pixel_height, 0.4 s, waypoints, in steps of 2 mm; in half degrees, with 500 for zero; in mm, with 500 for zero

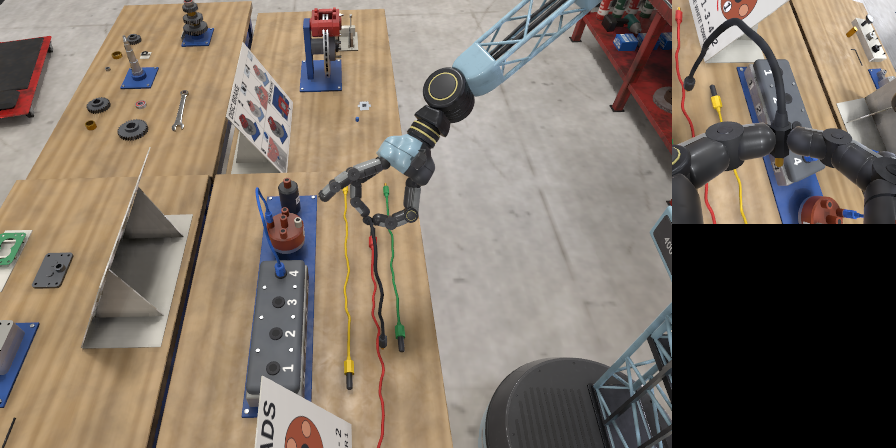R 39 729 626, -57 59 -57, -82 -45 35, 8, tips 0 -19 159, 30 95 176, 0 13 161, -30 95 176. Camera 1928, -3 77 64, 100 3 0

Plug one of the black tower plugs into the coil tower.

R350186599483519529492t500516490i500500500m500476485r500500500
